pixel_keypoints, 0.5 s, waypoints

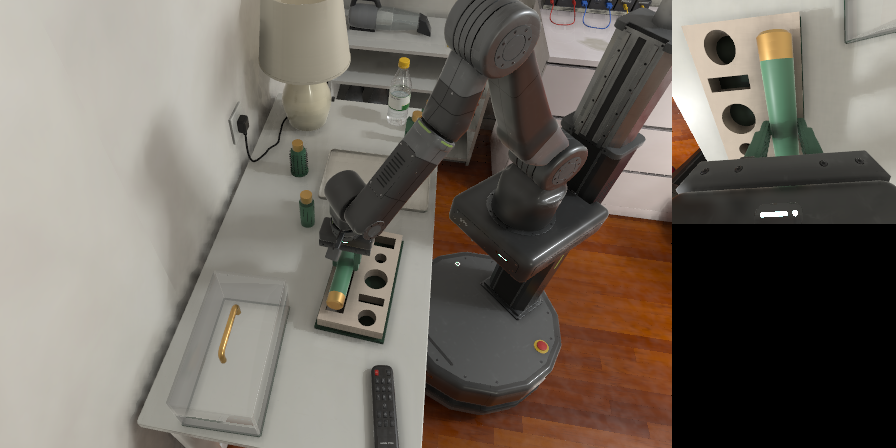R 23 87 1060, 0 64 77, -97 -20 16, 37. Base. Camera 945, 1 -64 -77

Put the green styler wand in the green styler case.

R510509505513559508505557502 B500500500
